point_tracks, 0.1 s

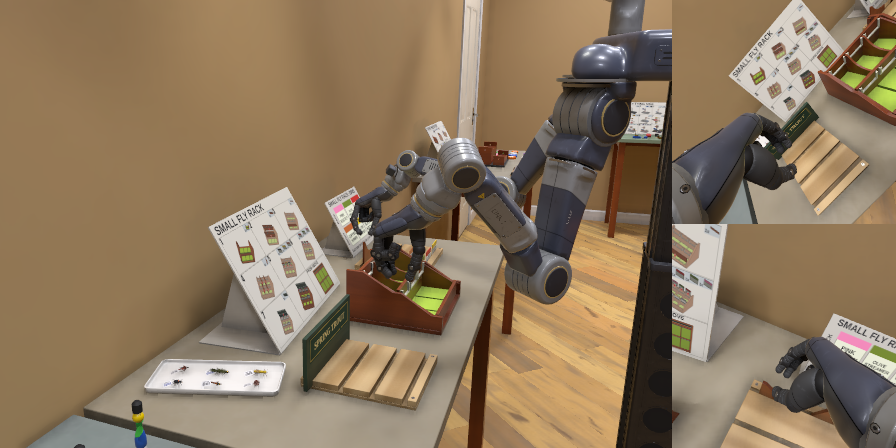R 86 20 1700, -11 99 -6, -92 -8 37, 20, tips 15 30 124, 23 64 126, 6 64 125, -10 40 66, -21 39 60. L 115 86 1040, 0 96 26, 81 15 -57, 24, tips 15 -27 124, 23 -66 126, 7 -66 125, -10 -40 66, -22 -39 59. Base. Camera 576, 0 -96 -26
0: (368.4, 189.4, 1.707)
1: (370.4, 230.2, 1.693)
2: (357.8, 229.1, 1.707)
3: (0.015, 0.030, 0.124)
4: (0.023, 0.064, 0.126)
5: (0.006, 0.064, 0.125)
6: (-0.010, 0.040, 0.066)
7: (-0.021, 0.039, 0.060)
10: (400.7, 205.9, 1.009)
11: (409.5, 273.0, 1.028)
12: (388.4, 268.1, 1.053)
13: (0.015, -0.027, 0.124)
14: (0.023, -0.066, 0.126)
15: (0.007, -0.066, 0.125)
16: (-0.010, -0.040, 0.066)
17: (-0.022, -0.039, 0.059)
base: (0.000, 0.000, 0.000)

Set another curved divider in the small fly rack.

0: (368.6, 193.9, 1.711)
1: (370.4, 234.7, 1.697)
2: (357.8, 233.4, 1.712)
3: (0.015, 0.029, 0.124)
4: (0.024, 0.064, 0.126)
5: (0.006, 0.064, 0.126)
10: (400.8, 206.0, 1.008)
11: (409.7, 273.1, 1.027)
12: (388.4, 268.2, 1.053)
14: (0.023, -0.067, 0.126)
16: (-0.010, -0.040, 0.065)
